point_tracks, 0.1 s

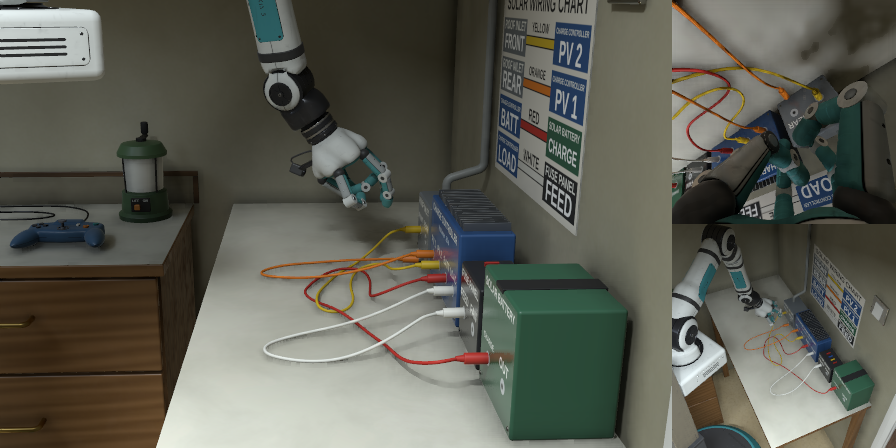R 66 -34 1369, 57 78 25, 82 -56 -12, 38, tips 0 28 100, 26 -8 108, 15 21 146, -16 21 146, -25 -8 109. Base. Camera 456, 0 -96 -28
0: (333.3, 148.5, 1.338)
1: (359.2, 213.0, 1.372)
2: (386.4, 194.4, 1.365)
3: (0.000, 0.028, 0.100)
4: (0.026, -0.008, 0.108)
5: (0.015, 0.021, 0.146)
6: (-0.016, 0.021, 0.146)
7: (-0.025, -0.008, 0.109)
base: (0.000, 0.000, 0.000)

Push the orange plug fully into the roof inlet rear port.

0: (342.6, 156.7, 1.342)
1: (367.8, 220.8, 1.377)
2: (394.9, 202.1, 1.371)
